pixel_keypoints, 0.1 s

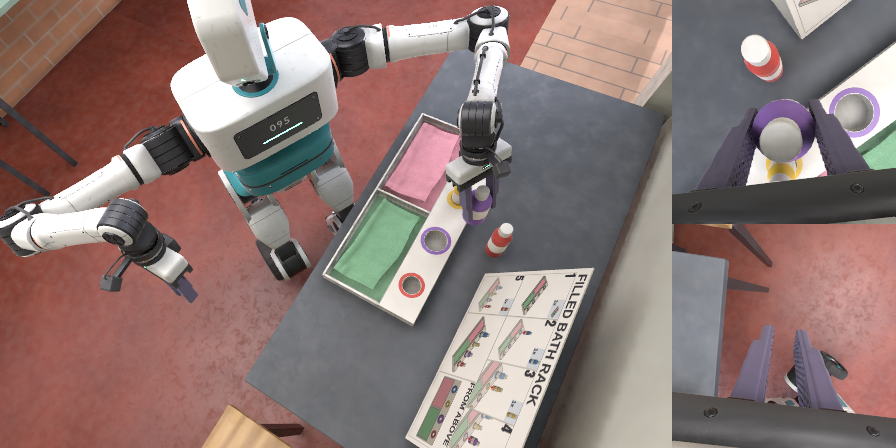R -315 143 921, 11 56 82, -84 -39 38, 22. L 327 -35 1004, 26 62 74, -86 49 -11, 53. Base. Camera 1063, -11 -41 -91

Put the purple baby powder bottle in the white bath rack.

R325558500357607500343593500 L616438498606502500629483498 B500500500
